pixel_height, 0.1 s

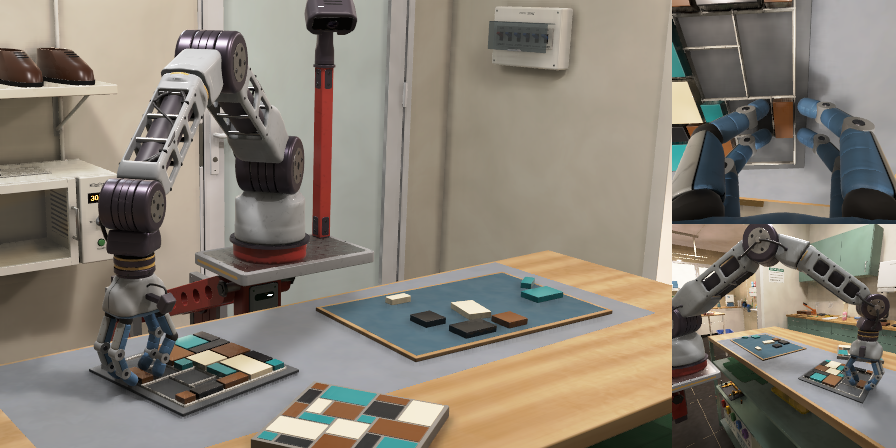R -285 544 1315, 0 100 0, -68 0 -73, 28, tips 18 -22 146, 18 22 146, -18 22 147, -18 -22 147. Camera 570, 1 23 97, 100 -2 0

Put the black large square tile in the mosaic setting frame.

R137362035500500500509t500494500i500506500m500506500r500494500
